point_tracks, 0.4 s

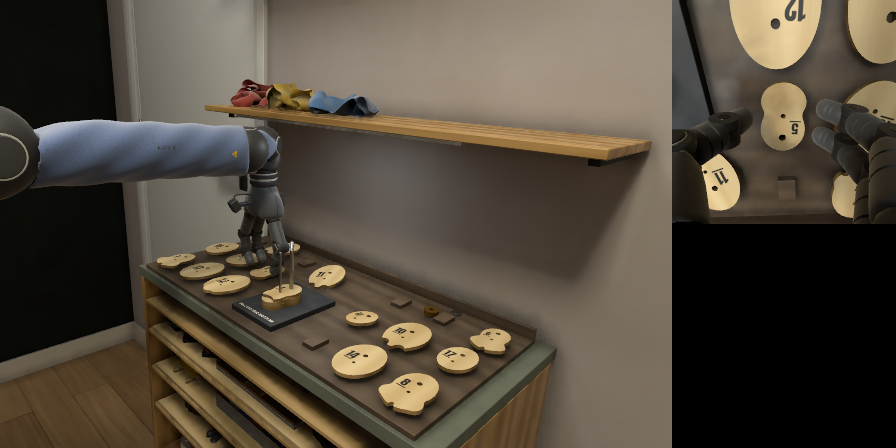R -161 84 1083, -3 96 29, -62 -24 74, 61, tips 0 -43 177, 15 41 178, -15 41 178. Base. Camera 441, 4 -96 -28
0: (263.1, 208.8, 1.048)
1: (273.2, 265.5, 1.053)
2: (254.9, 254.7, 1.113)
3: (0.000, -0.043, 0.177)
4: (0.015, 0.041, 0.178)
5: (-0.015, 0.041, 0.178)
base: (0.000, 0.000, 0.000)

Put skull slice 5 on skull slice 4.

0: (265.3, 208.0, 1.049)
1: (275.7, 264.5, 1.055)
2: (257.2, 253.6, 1.115)
5: (-0.015, 0.042, 0.178)
